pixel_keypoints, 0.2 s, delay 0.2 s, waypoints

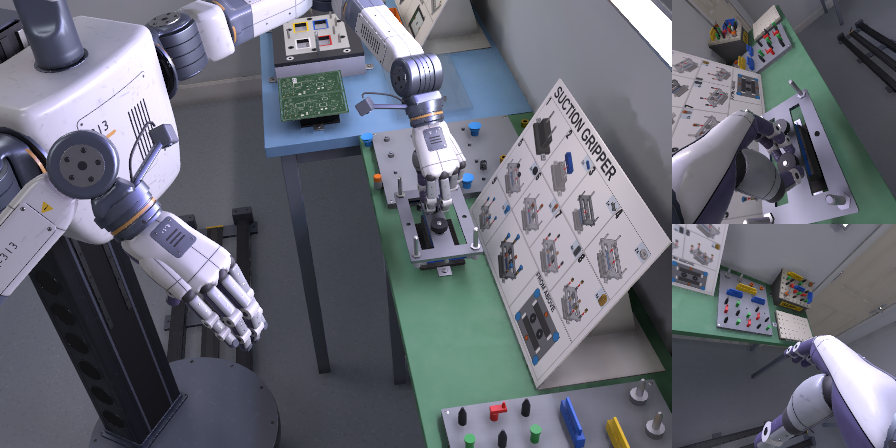R -141 100 877, 10 76 64, 89 23 -40, 96, tips 15 -12 123, 21 106 124, 4 106 125, -13 107 122, -28 104 102. L 171 -41 1351, 10 76 64, -25 -61 76, 17, tips 25 -32 123, 25 -64 125, 5 -64 125, -10 -43 56, -22 -42 51. Base. Camera 1754, -10 -76 -64

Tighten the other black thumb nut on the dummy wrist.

R355510500i500500500m500500500r500500500 L593381500594458496594470505t483477490i498513496m501511495r500500500l501501501 B500500500
